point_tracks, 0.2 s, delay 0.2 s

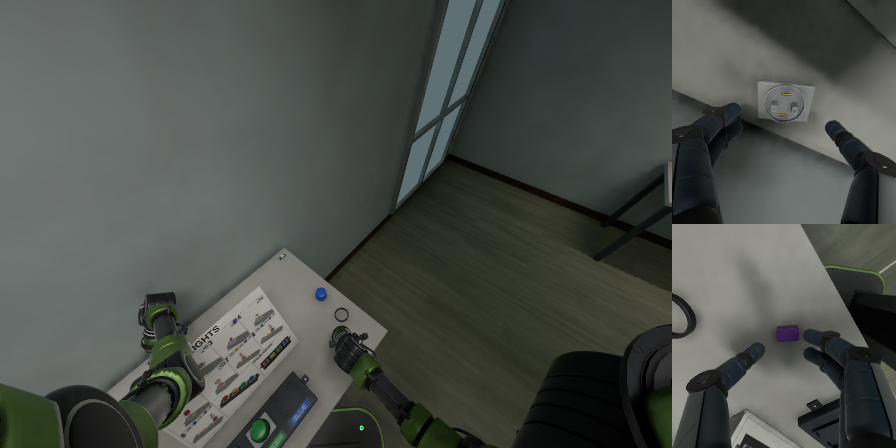R 22 460 904, 0 66 75, 28 72 -63, 42, tips 0 -30 146, 12 29 147, -12 29 147. L -593 442 895, -13 63 77, -28 72 -64, 93, tips 0 55 145, 12 -55 147, -12 -54 146. Base. Camera 1025, 0 -66 -75
0: (341.8, 339.4, 0.813)
1: (338.7, 340.7, 0.923)
2: (343.6, 358.6, 0.884)
3: (0.000, -0.030, 0.146)
4: (0.012, 0.029, 0.147)
5: (-0.012, 0.029, 0.147)
10: (156.3, 336.4, 0.803)
11: (159.1, 362.5, 0.859)
12: (180.9, 330.1, 0.931)
13: (0.000, 0.055, 0.145)
14: (0.012, -0.055, 0.147)
15: (-0.012, -0.054, 0.146)
base: (0.000, 0.000, 0.000)

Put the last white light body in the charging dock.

0: (342.1, 339.8, 0.813)
1: (338.9, 341.0, 0.923)
2: (343.9, 358.8, 0.884)
10: (156.7, 336.8, 0.805)
11: (159.5, 362.9, 0.862)
12: (181.3, 330.2, 0.933)
13: (0.000, 0.056, 0.145)
15: (-0.012, -0.055, 0.146)
base: (0.000, 0.000, -0.001)
